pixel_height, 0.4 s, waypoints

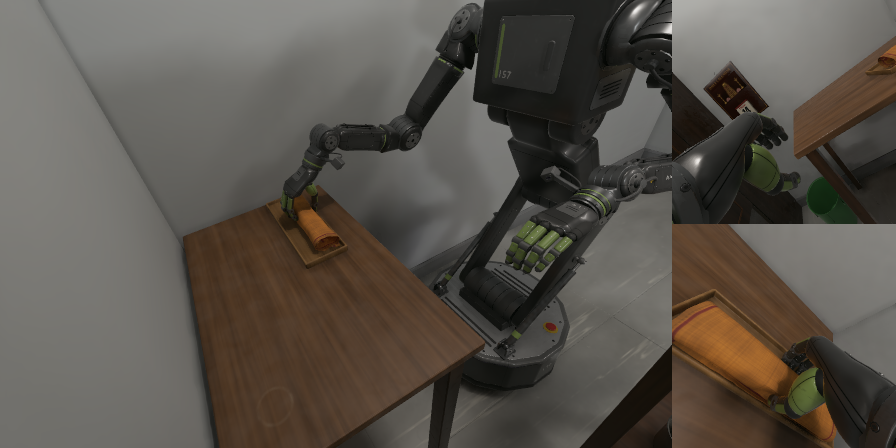R -169 510 756, -5 100 4, -87 -2 -50, 44, tips 16 15 125, 21 75 125, 4 74 126, -13 73 122, -28 71 109. L 294 462 434, -50 82 -27, 73 57 38, 52, tips 15 -13 125, 21 -80 125, 4 -80 126, -13 -81 122, -28 -83 109. Base. Camera 549, -8 60 80, 99 14 0

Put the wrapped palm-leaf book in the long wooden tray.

R303213033500500500485t501517497i500491499m500495499r500498500l500500500 L522260088500500500501t500501500i500500500m500500500r500500500l500500500 B500500500
